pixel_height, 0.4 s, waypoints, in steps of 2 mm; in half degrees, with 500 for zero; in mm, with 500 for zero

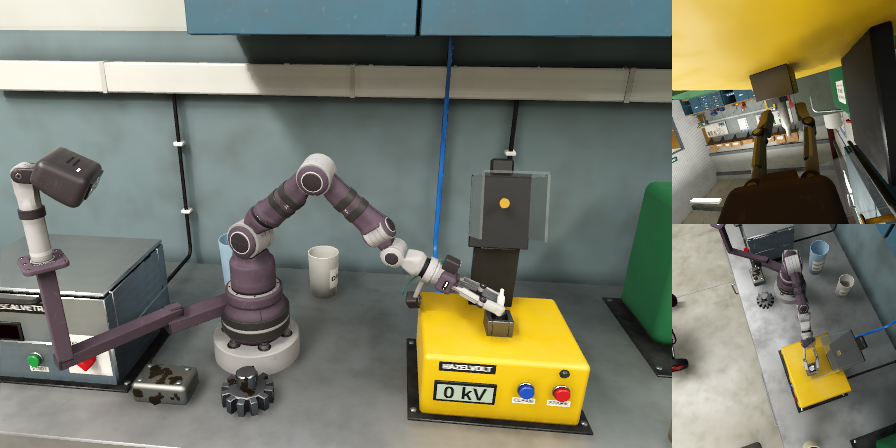R 271 454 788, 89 38 -24, 26 0 97, 30. Camera 1534, 0 37 93, 100 0 0

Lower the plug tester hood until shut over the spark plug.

R460277557496500500500
